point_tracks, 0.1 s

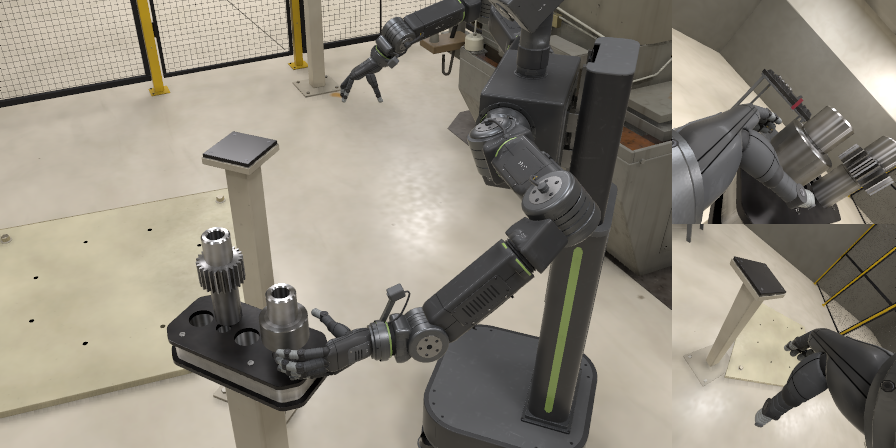R 72 -343 1909, 4 83 56, -99 -5 14, 81, tips 13 -10 103, 18 89 104, 3 90 105, -11 90 102, -24 88 86. L -60 175 1114, -88 -24 41, 47 -51 72, 81, tips 13 15 100, 18 -94 101, 3 -95 101, -11 -97 99, -24 -94 81. Camera 930, -4 -83 -56
0: (360.3, 55.6, 1.842)
1: (379.4, 98.2, 1.902)
2: (342.9, 97.3, 1.916)
3: (0.013, -0.010, 0.103)
4: (0.018, 0.089, 0.104)
5: (0.003, 0.090, 0.105)
6: (-0.011, 0.090, 0.102)
7: (-0.024, 0.088, 0.086)
10: (364.9, 356.1, 1.065)
11: (313.0, 313.4, 1.150)
12: (280.8, 352.7, 1.078)
13: (0.013, 0.015, 0.100)
14: (0.018, -0.094, 0.101)
15: (0.003, -0.095, 0.101)
16: (-0.011, -0.097, 0.099)
17: (-0.024, -0.094, 0.081)

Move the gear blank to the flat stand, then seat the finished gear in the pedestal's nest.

0: (360.4, 55.6, 1.842)
1: (379.5, 98.2, 1.902)
2: (343.0, 97.4, 1.916)
10: (356.2, 353.4, 1.072)
11: (305.2, 311.2, 1.157)
12: (272.8, 350.2, 1.085)
13: (0.013, 0.013, 0.101)
14: (0.018, -0.093, 0.102)
15: (0.003, -0.095, 0.102)
16: (-0.011, -0.096, 0.099)
17: (-0.024, -0.094, 0.082)
